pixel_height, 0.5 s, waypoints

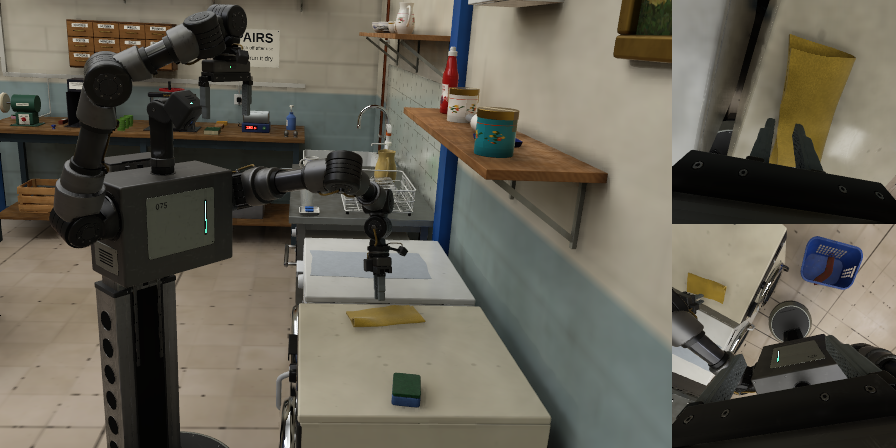R -254 195 1528, 0 100 0, -67 0 -74, 110. L 165 759 1770, 6 96 -27, 21 -28 -94, 26. Camera 806, 1 29 96, 100 -4 0

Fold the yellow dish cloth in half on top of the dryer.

R225111612 L384286078509531498504
